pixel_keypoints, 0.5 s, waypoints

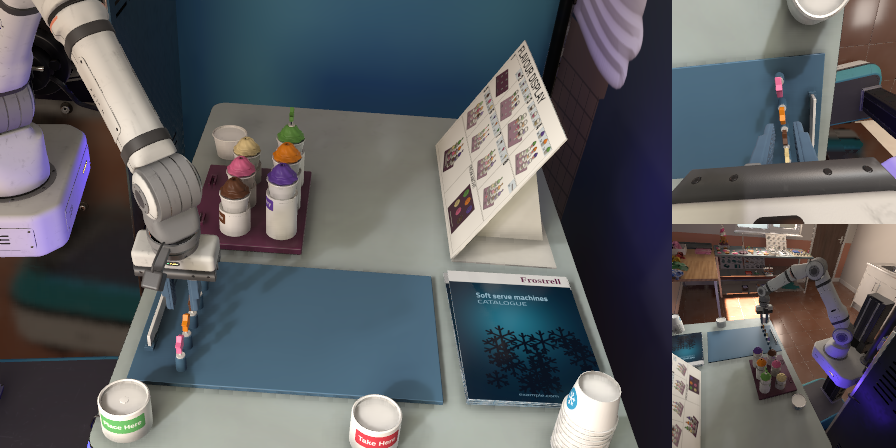R -222 110 1131, -5 70 71, -100 -7 0, 24. Camera 853, 6 -82 -57

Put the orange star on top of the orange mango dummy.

R344564522365645520337642520
